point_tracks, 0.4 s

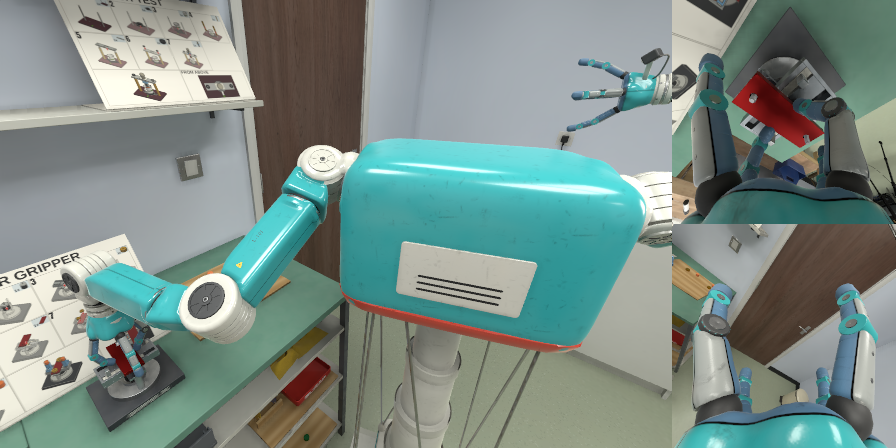R 574 -303 722, -79 -15 59, 60 -28 75, 126, tips 0 -73 123, 72 0 123, 0 72 123, -72 0 123. L -466 284 670, -1 90 44, 63 -34 70, 34, tips 0 23 122, 80 0 120, 0 -25 122, -76 0 122. Base. Camera 668, 1 -89 -45
0: (648.0, 89.7, 0.651)
1: (576.8, 94.1, 0.667)
2: (577.5, 96.1, 0.776)
3: (0.000, -0.073, 0.123)
4: (0.072, 0.000, 0.123)
5: (0.000, 0.072, 0.123)
6: (-0.072, 0.000, 0.123)
10: (106.2, 309.8, 0.618)
11: (136.8, 344.4, 0.689)
12: (109.6, 359.9, 0.651)
13: (0.000, 0.023, 0.122)
14: (0.080, 0.000, 0.120)
15: (0.000, -0.025, 0.122)
16: (-0.076, 0.000, 0.122)
base: (0.000, 0.000, 0.000)

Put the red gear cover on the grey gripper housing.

0: (647.9, 89.7, 0.651)
1: (576.7, 94.1, 0.667)
2: (577.4, 96.2, 0.776)
10: (107.6, 312.6, 0.621)
11: (134.3, 348.8, 0.688)
12: (114.7, 360.0, 0.660)
13: (0.000, 0.003, 0.113)
14: (0.079, 0.000, 0.121)
15: (0.000, 0.003, 0.108)
